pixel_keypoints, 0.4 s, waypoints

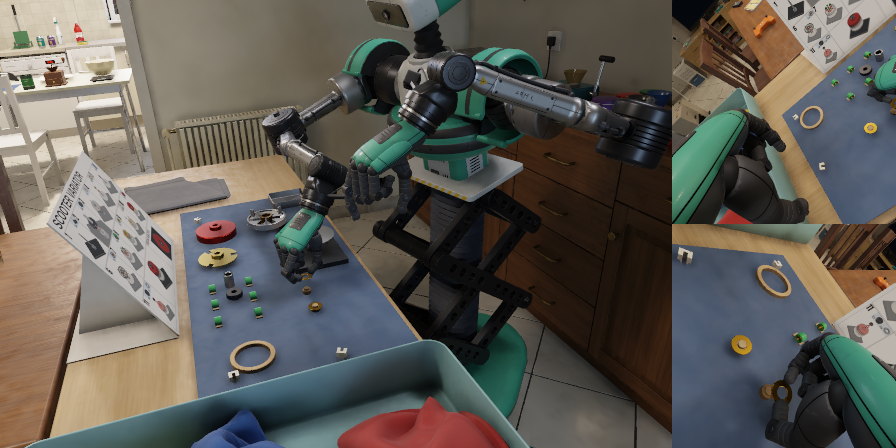R -63 110 1029, 6 91 41, -67 34 -66, 9, tips 18 29 106, 18 63 108, 6 44 68, -10 41 61, -21 40 55. L 64 -23 778, 6 90 43, 97 -15 17, 38, tips 15 -10 124, 15 -82 125, 6 -43 74, -10 -40 66, -21 -39 60. Base. Camera 572, -6 -90 -43

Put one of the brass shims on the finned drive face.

R459416522468497518461502524t500504499i500497499m500500500r500501499l501500500 L538359501560471501522480500t500500500i500500500m500499499r500500499l500500500 B500500500
